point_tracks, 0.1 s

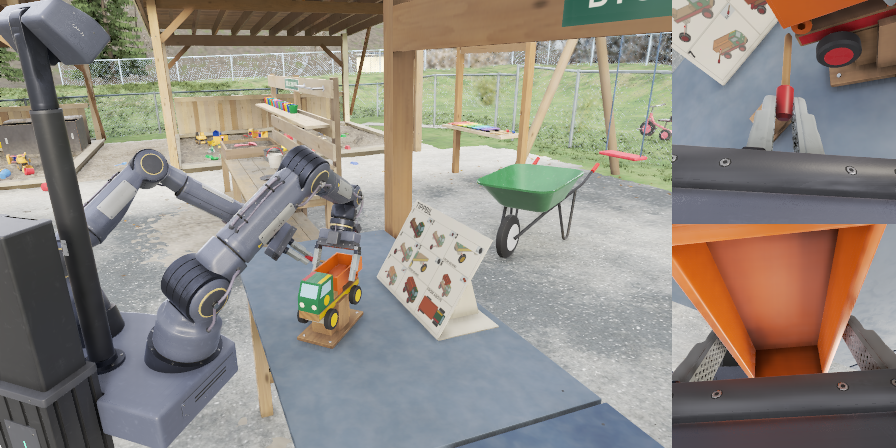R -7 138 1326, -17 98 -12, 89 10 -45, 104. L -90 105 1473, 83 55 10, -41 72 -56, 14. Base. Camera 715, -4 -95 -32
0: (339.7, 230.3, 1.341)
1: (313.0, 269.3, 1.354)
2: (352.6, 275.9, 1.299)
10: (273.1, 235.7, 1.460)
11: (303.4, 261.1, 1.463)
12: (308.2, 252.7, 1.482)
base: (0.000, 0.000, 0.000)

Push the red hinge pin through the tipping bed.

0: (340.3, 225.4, 1.341)
1: (313.5, 264.4, 1.354)
2: (353.1, 270.8, 1.299)
10: (273.1, 235.7, 1.460)
11: (304.4, 259.4, 1.467)
12: (307.3, 254.4, 1.478)
